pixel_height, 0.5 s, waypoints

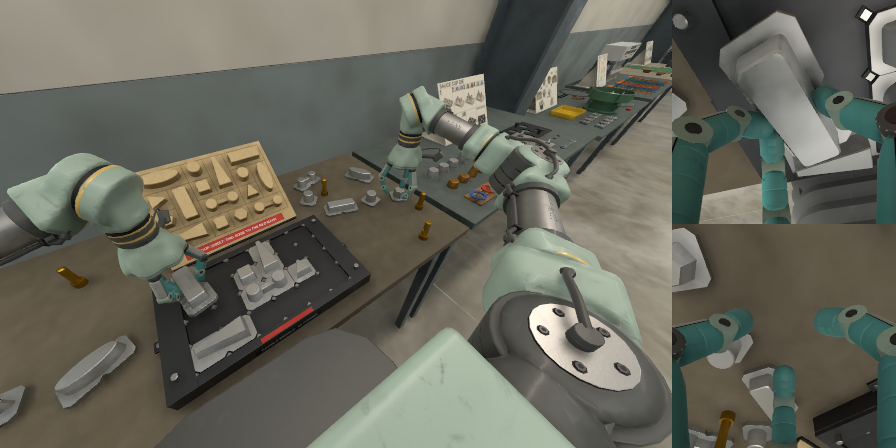R 196 408 588, 0 100 0, -58 0 -82, 49, tips 0 -33 146, 28 16 146, -28 16 146. L -313 409 246, 0 100 0, 68 0 73, 24, tips 0 30 147, 5 -14 140, -6 -14 141. Base. Camera 493, 0 69 72, 100 0 0

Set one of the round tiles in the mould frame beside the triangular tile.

R397188084500500500499t500500500i499500500m500500500 L182285084500499500485t500465482i484522483m518521483 B516415617
